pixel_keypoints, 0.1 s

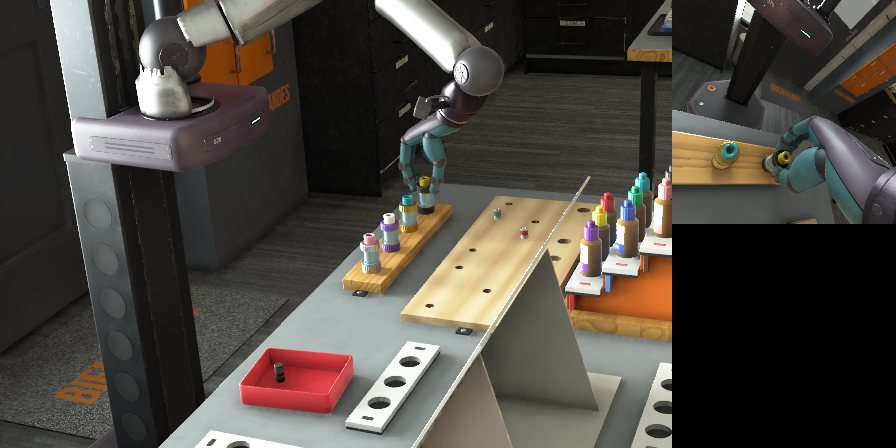R 150 -66 1878, 8 92 37, -68 -22 70, 21, tips 14 29 124, 23 65 125, 6 65 124, -10 41 57, -21 40 52. Base. Camera 733, -8 -92 -38

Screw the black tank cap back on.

R584338500589444502586436499t504519494i499491498m500494498r500500500l500501499 B500500500
